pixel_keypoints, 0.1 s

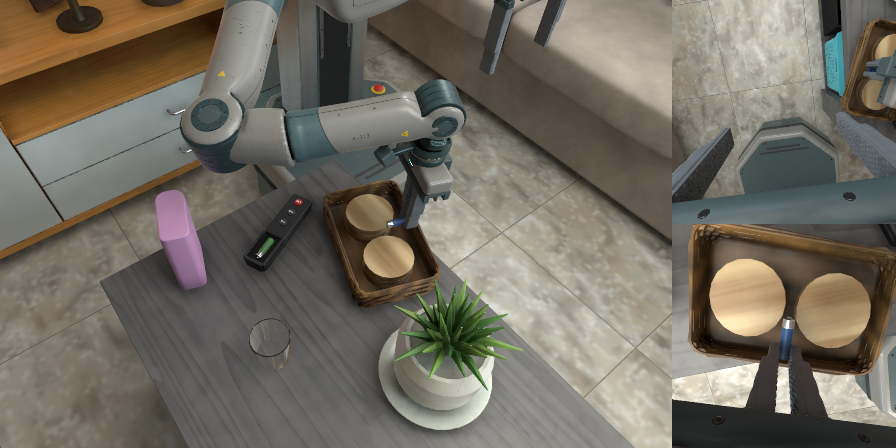R 139 -12 972, -6 62 78, -29 -76 58, 12. L 307 -295 868, -1 61 79, -80 47 -37, 128. Camera 836, 1 -61 -79

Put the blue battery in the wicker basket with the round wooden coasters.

R583424500574494504569483496 L701142500648264500706219500
